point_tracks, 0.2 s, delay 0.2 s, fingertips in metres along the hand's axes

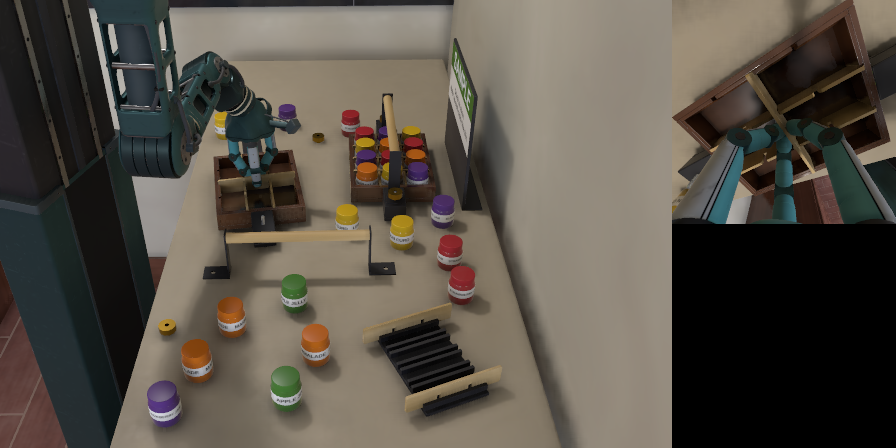R -155 -93 1404, 6 82 56, -77 39 -50, 0, tips 0 -5 151, 10 6 153, -5 3 151. Base. Camera 1632, -1 -81 -59
0: (247.6, 119.6, 1.336)
1: (259.5, 173.5, 1.409)
2: (251.0, 177.2, 1.399)
3 thumb: (0.000, -0.005, 0.151)
4 index: (0.010, 0.006, 0.153)
5 middle: (-0.005, 0.003, 0.151)
base: (0.000, 0.000, 0.000)

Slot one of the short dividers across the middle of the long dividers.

0: (247.5, 117.4, 1.334)
1: (263.8, 169.6, 1.412)
2: (246.3, 177.2, 1.391)
3 thumb: (0.000, -0.019, 0.153)
4 index: (0.017, 0.010, 0.153)
5 middle: (-0.017, 0.010, 0.153)
